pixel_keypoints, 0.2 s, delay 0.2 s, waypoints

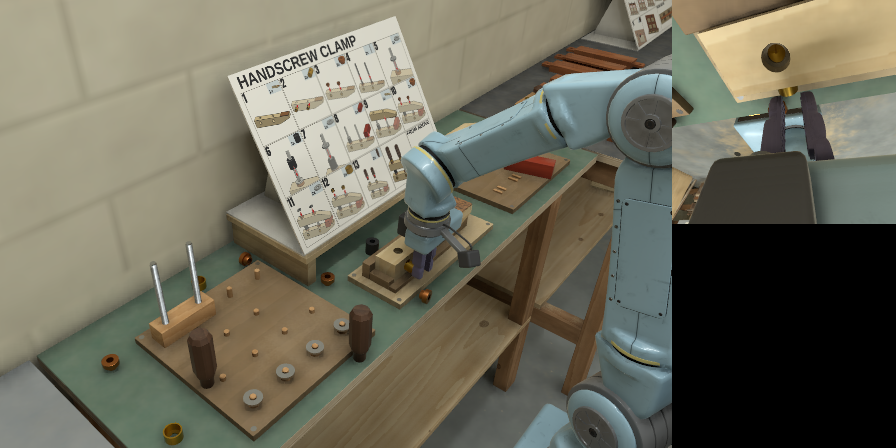R 136 73 985, -3 80 59, 66 -43 62, 16. Base. Camera 665, 0 -82 -57

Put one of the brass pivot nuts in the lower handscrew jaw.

R593472503576566507586554502 B500500500
